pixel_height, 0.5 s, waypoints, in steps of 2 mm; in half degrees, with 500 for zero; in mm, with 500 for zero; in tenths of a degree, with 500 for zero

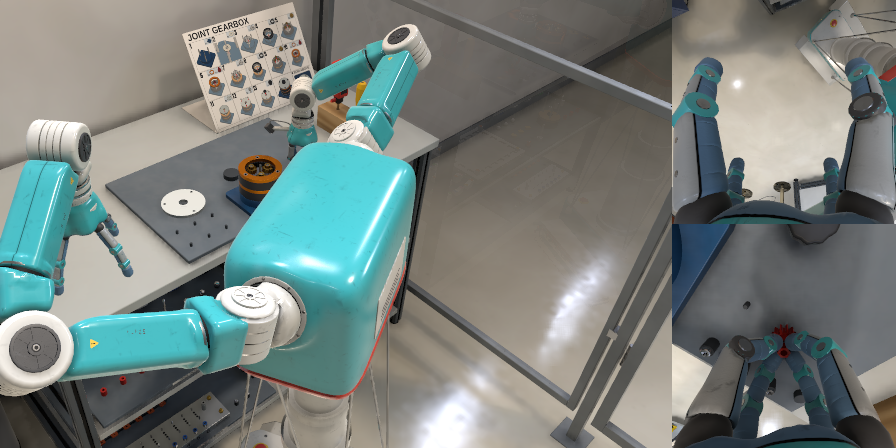R -31 1049 1514, 0 100 0, 72 0 69, 9, tips 0 -11 124, 11 0 124, 0 11 124, -12 0 124. L -351 743 776, 0 100 0, 33 0 94, 126, tips 0 73 123, 73 0 123, 0 -73 123, -73 0 123. Base. Camera 1947, 4 64 77, 100 -6 0

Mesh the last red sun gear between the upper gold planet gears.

R300157458500500500491t500509495i487500492m500487492r513500492 L086257602 B500500500
